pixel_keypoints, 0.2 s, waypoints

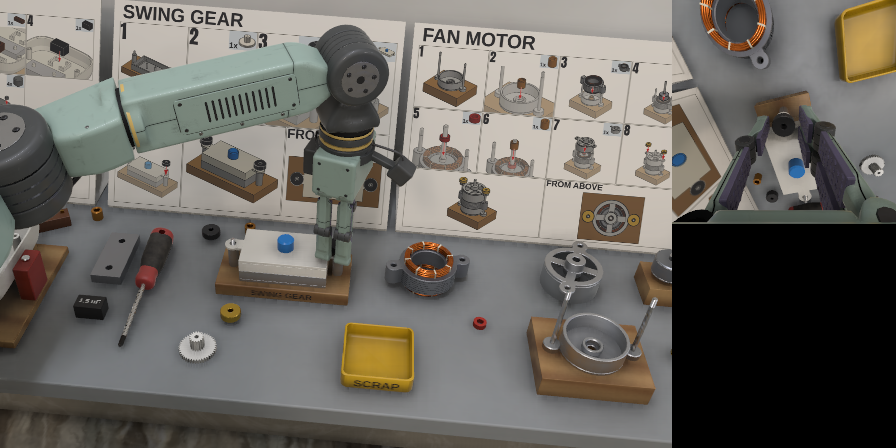R 4 19 950, -5 78 62, -33 58 -75, 34. Camera 686, 5 -78 -62

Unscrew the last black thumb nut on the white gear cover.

R507405500518508494486532506
